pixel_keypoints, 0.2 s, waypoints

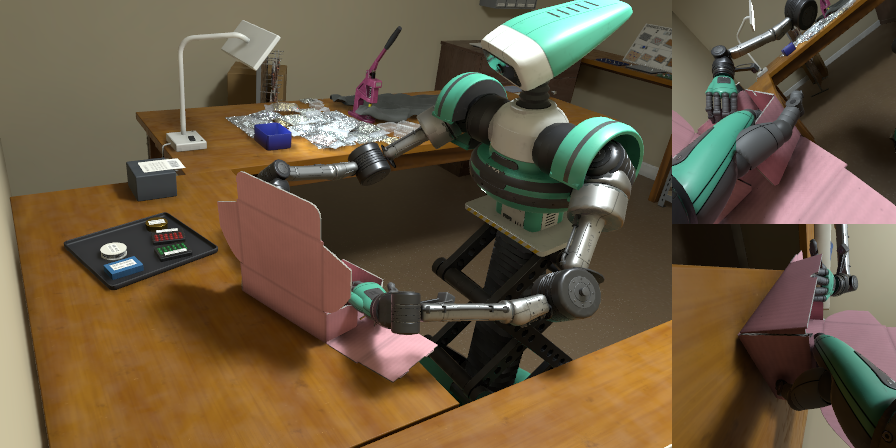R -154 93 1274, -48 87 -13, 74 32 -59, 4, tips 14 45 122, 21 64 124, 4 65 124, -13 65 121, -28 66 109. L 61 197 1185, -17 65 74, 35 74 -57, 0, tips 79 -86 74, 23 -97 125, 12 -97 123, -13 -97 122, -29 -92 108. Base. Camera 1525, 8 -89 -46

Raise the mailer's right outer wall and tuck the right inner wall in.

R456497502427565500433569503t504513494i500497499m500498499r500494498l500500500 L540598508531657503527642507t500500499i498501500m500511503r500499500l500500500 B500500500
